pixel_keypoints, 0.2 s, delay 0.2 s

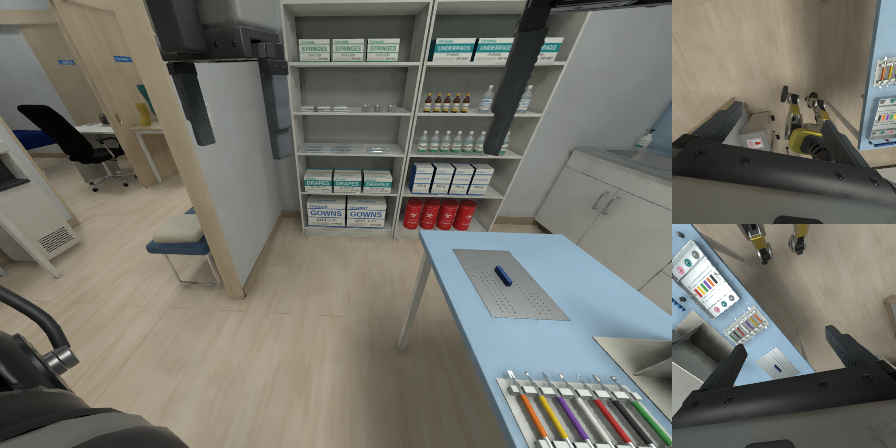R 178 -52 151, 0 83 55, -89 -25 38, 110. L -111 -97 257, 0 84 55, 89 25 -38, 110. Base. Camera 534, 0 -83 -55

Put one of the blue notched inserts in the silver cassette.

R909063491 L369155495448383497366365497 B567493375
